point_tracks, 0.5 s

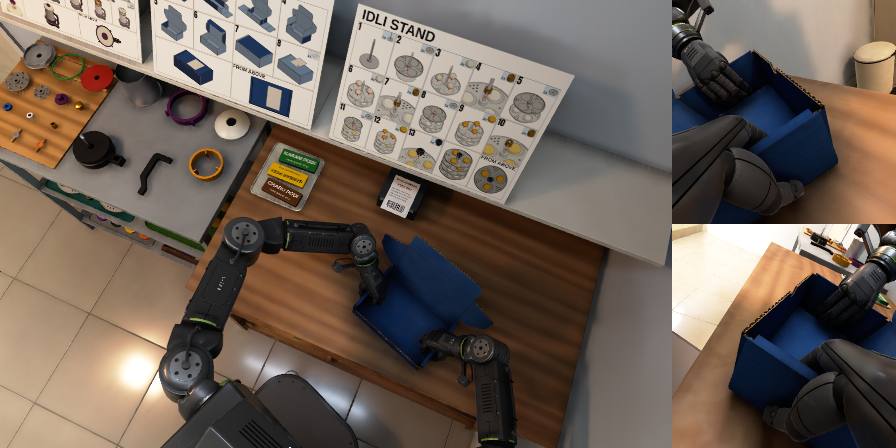R 242 342 1259, -16 56 81, -76 -59 26, 5, tips 15 30 104, 17 48 105, 4 48 104, -11 50 101, -23 52 91. L 81 203 1313, -21 52 83, -70 -68 24, 5, tips 15 -32 104, 18 -49 105, 4 -49 105, -10 -49 101, -23 -48 92. Base. Camera 2122, 0 -36 -93
0: (443.2, 336.6, 1.161)
1: (431.6, 356.7, 1.255)
2: (423.7, 350.4, 1.262)
3: (0.015, 0.030, 0.104)
4: (0.017, 0.048, 0.105)
5: (0.004, 0.048, 0.104)
6: (-0.011, 0.050, 0.101)
7: (-0.023, 0.052, 0.091)
10: (377.3, 278.8, 1.214)
11: (361.4, 294.0, 1.316)
12: (367.9, 300.6, 1.310)
13: (0.015, -0.032, 0.104)
14: (0.018, -0.049, 0.105)
15: (0.004, -0.049, 0.105)
16: (-0.010, -0.049, 0.101)
17: (-0.023, -0.048, 0.092)
base: (0.000, 0.000, 0.000)

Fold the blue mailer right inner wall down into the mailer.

0: (443.5, 338.1, 1.159)
1: (431.0, 357.4, 1.254)
2: (424.8, 352.3, 1.260)
3: (0.015, 0.042, 0.100)
4: (0.017, 0.041, 0.102)
5: (0.004, 0.047, 0.104)
10: (377.7, 280.3, 1.211)
11: (362.3, 295.9, 1.313)
12: (367.6, 301.3, 1.308)
13: (0.015, -0.046, 0.099)
14: (0.017, -0.044, 0.103)
15: (0.003, -0.047, 0.104)
16: (-0.010, -0.048, 0.101)
17: (-0.023, -0.047, 0.091)
base: (0.004, 0.007, -0.008)
